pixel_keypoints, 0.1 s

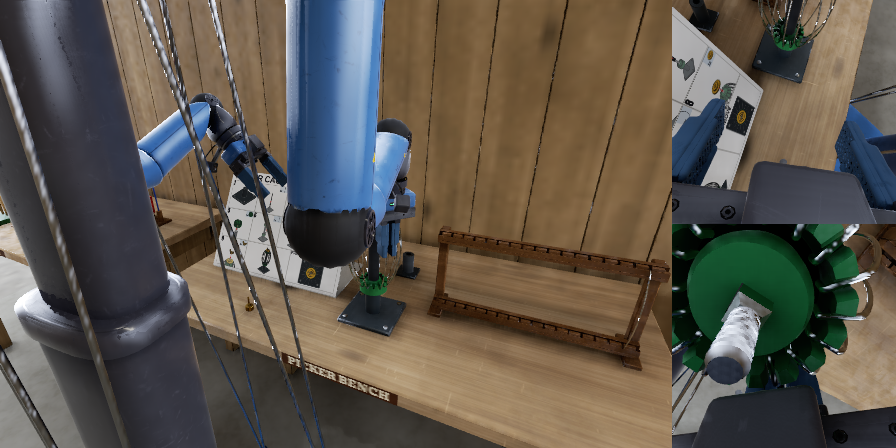R 104 52 756, 3 92 40, 95 -15 28, 9. L -144 -87 848, 66 75 9, -32 38 -87, 94. Base. Camera 1309, -3 -92 -40

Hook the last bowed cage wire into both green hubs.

R553452484544539483560534486 L402382500
